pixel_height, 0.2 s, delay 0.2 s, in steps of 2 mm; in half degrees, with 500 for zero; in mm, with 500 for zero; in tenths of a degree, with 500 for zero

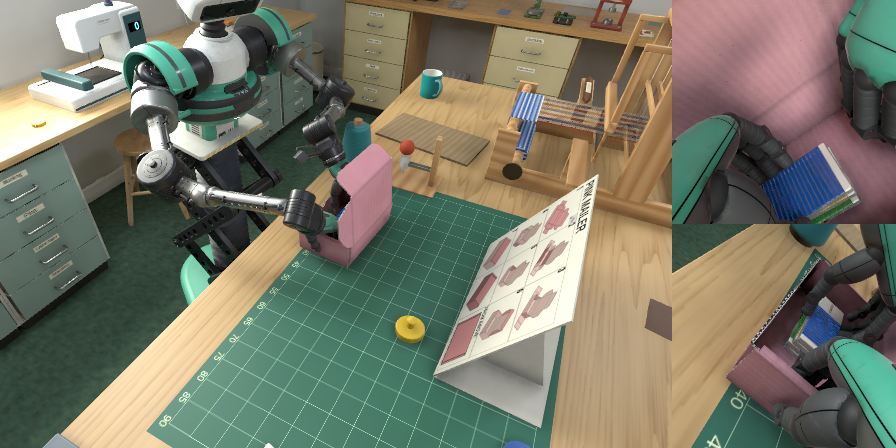R -24 707 757, 0 100 0, 43 0 90, 3, tips 15 50 122, 20 68 125, 4 68 125, -13 66 121, -28 88 110. L 49 691 869, -2 100 -6, -84 1 54, 45, tips 16 -15 124, 21 -76 126, 3 -75 125, -11 -75 122, -28 -72 109. Base. Camera 1615, 2 64 77, 100 -3 0

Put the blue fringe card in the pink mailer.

R317248455500500500497t504534477i500477492m500493498r501493498l500500500 L347211467500500500502t500501500i500499500m500499500r500499500l500499500
